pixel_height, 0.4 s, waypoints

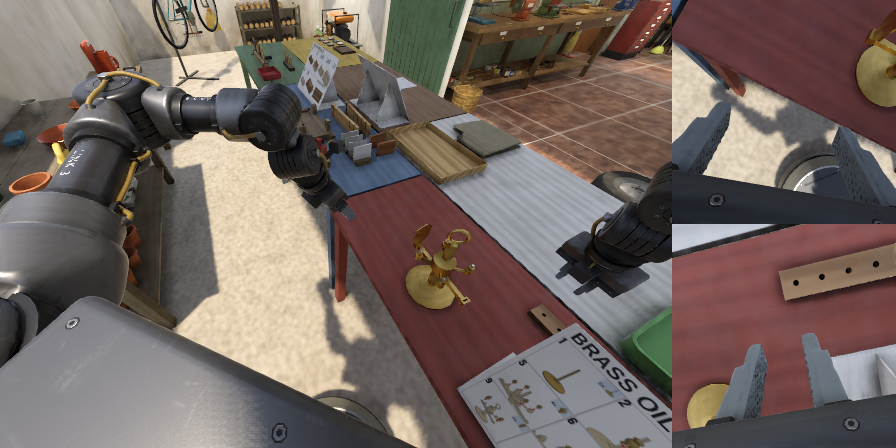R 512 490 262, 24 96 11, 41 0 -91, 31. L 7 439 448, 38 87 30, 62 0 -79, 84. Base. Camera 713, 0 75 66, 100 0 0

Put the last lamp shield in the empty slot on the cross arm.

R630345174499500500504 L338204273 B500500500
